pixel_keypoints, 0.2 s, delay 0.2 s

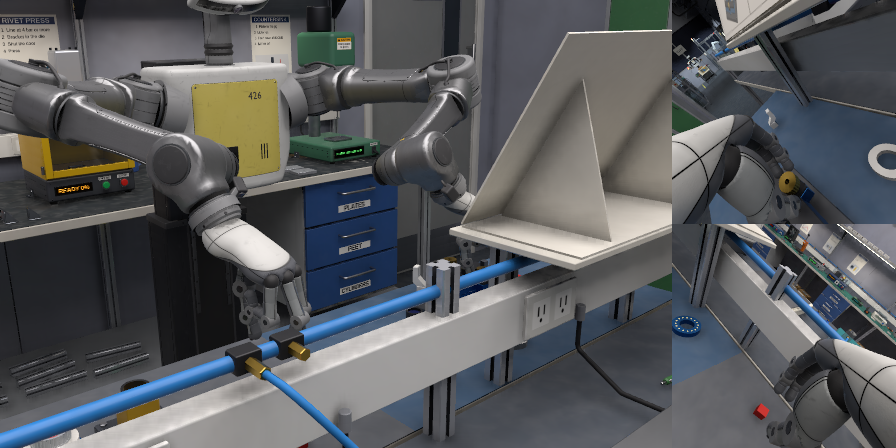R -80 135 839, 2 96 28, 84 13 -53, 32, tips 15 26 134, 26 75 136, 7 75 136, -11 43 71. L 264 78 1211, 2 96 27, -96 9 -27, 29, tips 15 -28 134, 25 -73 135, 7 -74 135, -11 -43 71. Camera 501, -2 -96 -27

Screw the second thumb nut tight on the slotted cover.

R430524499417654501453669498t500500500m500500500r500500500 L647468500633566501656562499t500497500i500502500m500502500r500500500
